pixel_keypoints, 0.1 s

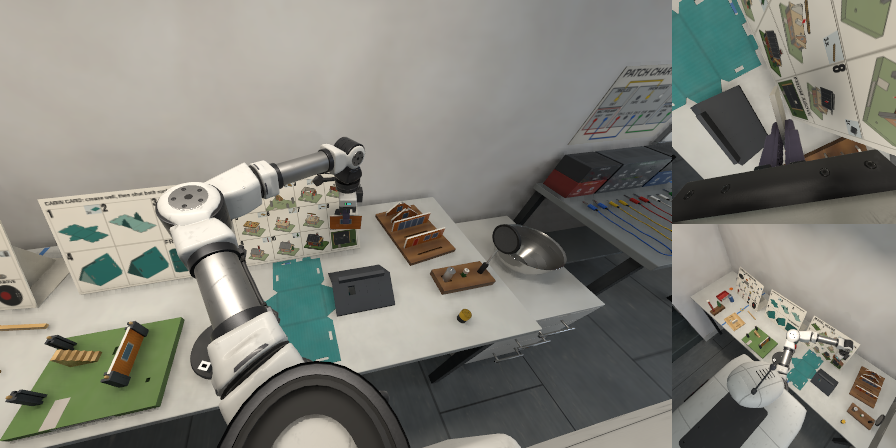R 32 -17 716, 0 72 70, -1 -70 72, 5. Base. Camera 651, 0 -71 -70

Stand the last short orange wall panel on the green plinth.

R491453467492503475493498466 B500500500
